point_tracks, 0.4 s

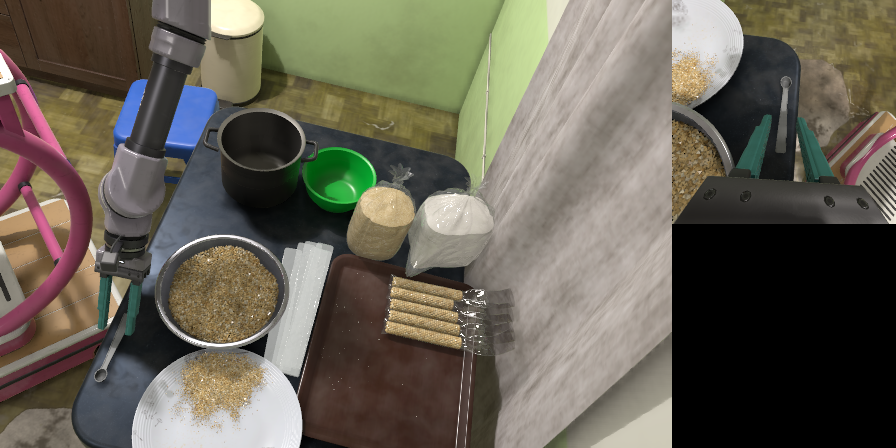R -380 174 1042, -21 93 30, -98 -22 -1, 36. Camera 1740, 13 -60 -79
0: (122.8, 260.1, 1.006)
1: (131.6, 326.9, 1.043)
2: (99.7, 319.8, 1.042)

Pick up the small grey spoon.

0: (124.3, 263.2, 1.015)
1: (133.2, 329.4, 1.051)
2: (101.6, 322.5, 1.051)
